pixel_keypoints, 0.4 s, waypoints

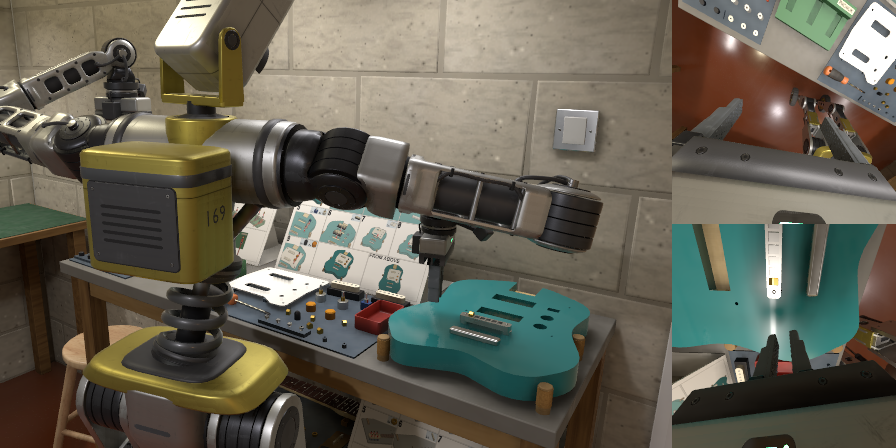R 186 130 1081, -1 97 26, -34 24 -91, 17. L -450 -149 1236, -1 97 26, 93 10 -34, 110. Base. Camera 503, 1 -97 -26

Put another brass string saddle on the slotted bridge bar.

R560502528557585530558597524 L287310500 B500500500
